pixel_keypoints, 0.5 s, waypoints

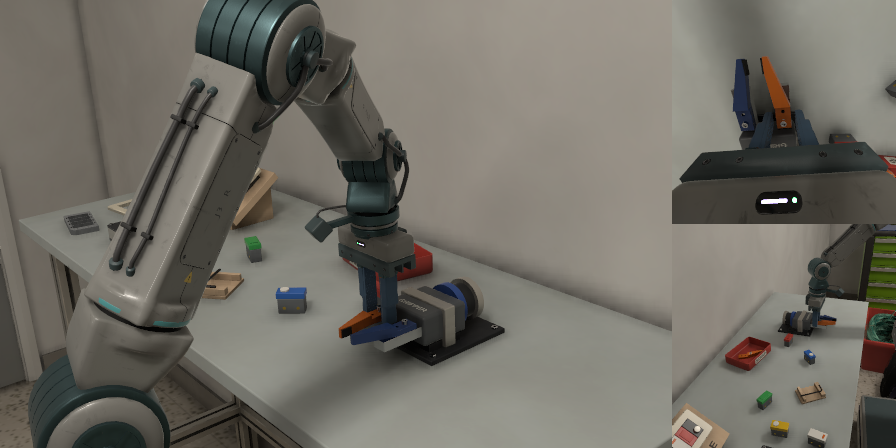R 61 121 1144, 7 94 33, -59 -23 77, 31. Camera 550, -7 -94 -33

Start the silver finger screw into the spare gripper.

R537498497553626499532611496
